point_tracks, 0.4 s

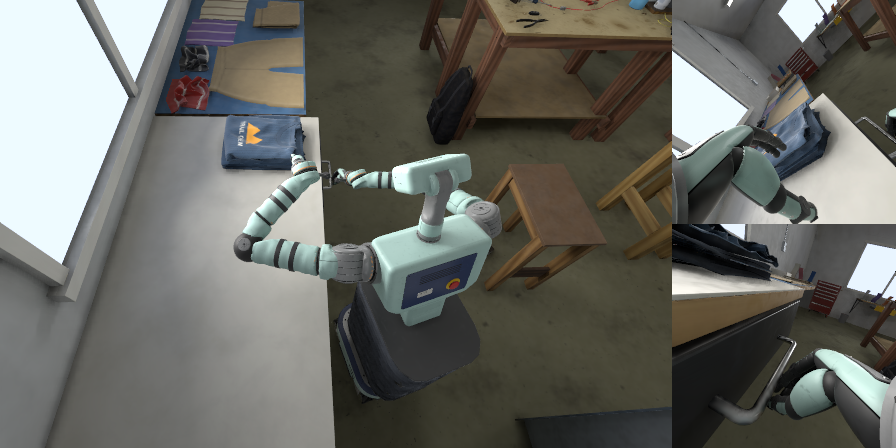R -13 -198 1584, -55 44 71, -4 -86 50, 5, tips 13 31 105, 18 48 105, 3 47 105. L -140 -197 1259, -15 30 94, 32 92 -24, 70, tips 13 2 104, 18 -80 105, 3 -81 105. Base. Camera 1932, 6 -53 -85
0: (346.8, 166.6, 1.499)
1: (332.2, 183.0, 1.578)
2: (332.0, 178.8, 1.590)
3: (0.013, 0.031, 0.105)
4: (0.018, 0.048, 0.105)
5: (0.003, 0.047, 0.105)
10: (299.2, 154.3, 1.146)
11: (301.1, 180.9, 1.248)
12: (294.2, 159.7, 1.270)
13: (0.013, 0.002, 0.104)
14: (0.018, -0.080, 0.105)
15: (0.003, -0.081, 0.105)
base: (0.000, 0.000, 0.000)

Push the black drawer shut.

0: (346.3, 167.0, 1.501)
1: (330.5, 182.9, 1.577)
2: (330.3, 178.7, 1.589)
4: (0.018, 0.048, 0.106)
5: (0.003, 0.048, 0.105)
10: (299.2, 154.3, 1.146)
11: (301.0, 180.9, 1.248)
12: (294.1, 159.7, 1.270)
14: (0.018, -0.081, 0.105)
